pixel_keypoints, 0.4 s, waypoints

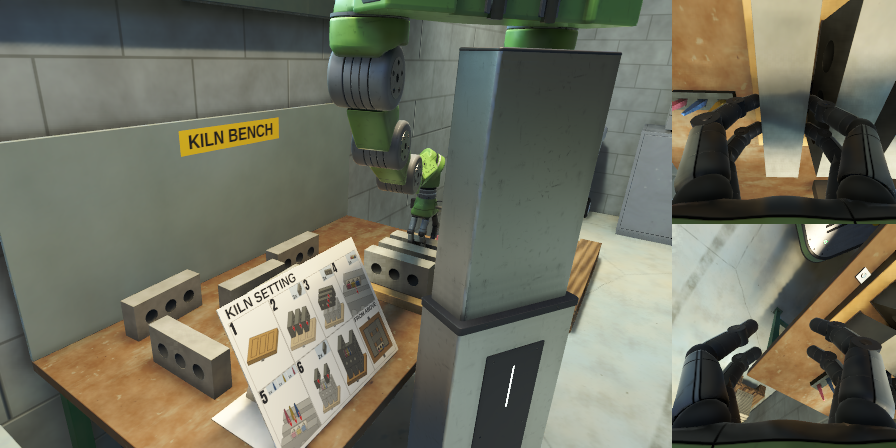R 521 47 1363, -3 93 36, -99 1 -10, 57, tips 19 -36 146, 18 37 146, -18 36 147, -18 -37 146. L 277 55 1446, -2 94 35, -58 28 -77, 47, tips 18 31 146, 18 -32 146, -18 -32 146, -18 31 146. Base. Camera 681, 3 -94 -35

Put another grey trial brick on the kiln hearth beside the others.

R676466501682521501658522501i500500500m500500500r500499500 L588472501579531498590519503t500505500i500495500m500495500r500506500 B500500500
